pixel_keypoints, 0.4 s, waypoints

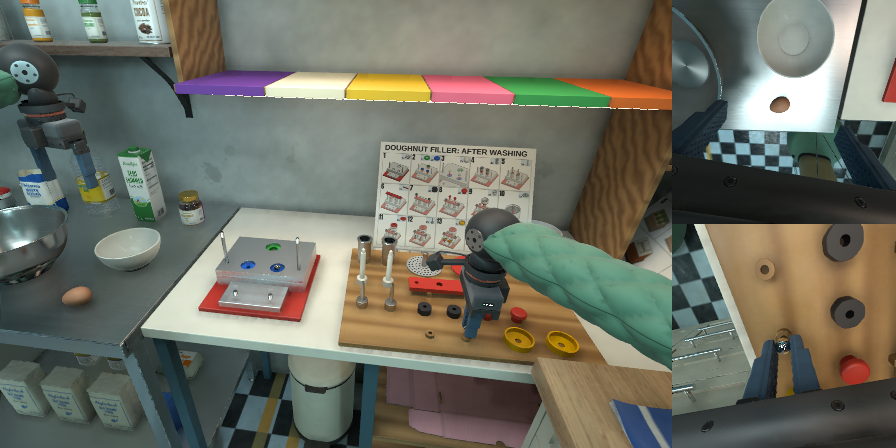R 259 199 682, 0 87 49, 14 -49 86, 15. L -556 -95 736, -1 87 49, 95 16 -28, 110. Base. Camera 551, 1 -87 -49

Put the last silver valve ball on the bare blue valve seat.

R582496498574584501574571494 L213344501
